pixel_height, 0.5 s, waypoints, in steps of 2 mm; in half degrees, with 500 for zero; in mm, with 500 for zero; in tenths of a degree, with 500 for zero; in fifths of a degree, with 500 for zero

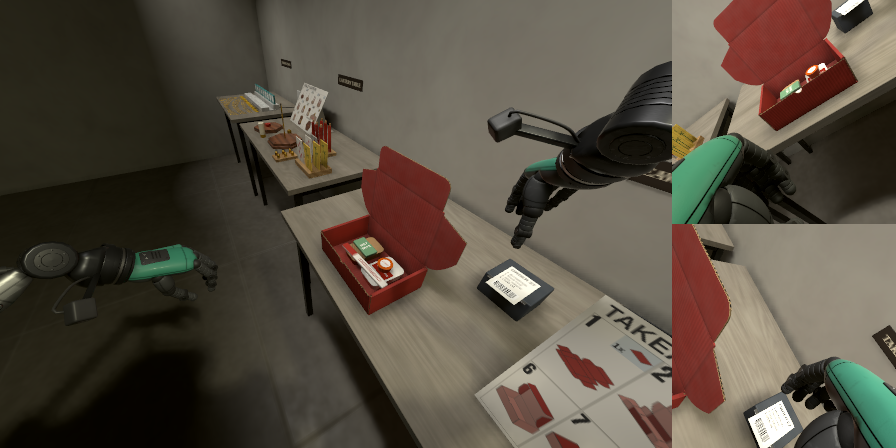R 304 246 309, 2 100 0, 45 -1 89, 81, tips 15 0 125, 21 96 126, 4 96 125, -12 95 121, -28 96 107. L -279 421 296, 13 99 11, -76 17 -62, 21, tips 15 -29 124, 21 -65 125, 4 -65 125, -13 -65 121, -27 -67 109. Base. Head -5 35. Camera 1364, 0 63 77, 100 -1 0

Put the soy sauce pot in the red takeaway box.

R593231556500538501488t500504500i500492500m500491500r500494500l500495502 L200289472t500500500i500500500m500500500r500500500l500500500 B500500500
